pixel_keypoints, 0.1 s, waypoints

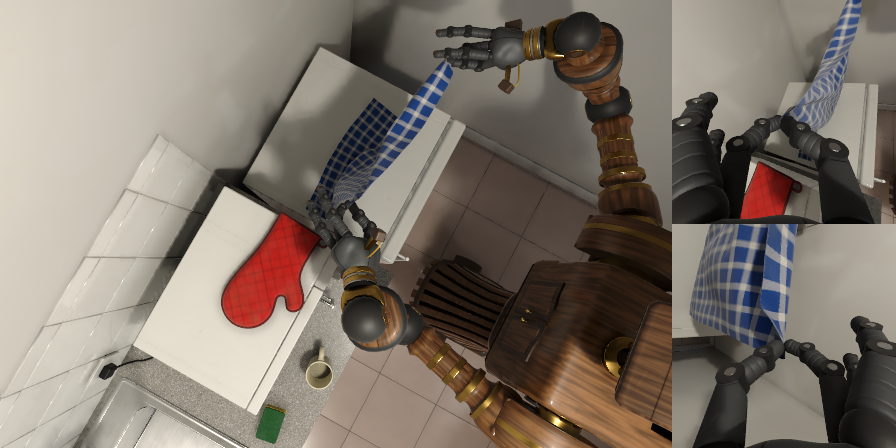R 264 -359 911, -78 -5 62, -61 -15 -78, 0, tips 0 -9 145, 23 78 145, 0 7 147, -23 77 145. L 31 -30 827, -7 -81 58, 88 22 41, 0, tips 0 4 144, 23 -77 145, 0 -6 148, -23 -78 145. Camera 1385, 0 -8 -100

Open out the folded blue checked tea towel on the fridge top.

R708186374638210363636199350t500532478i500500500m500454462r500501500 L538585405532492396523490392t500471480i500500500m500547460r500500500
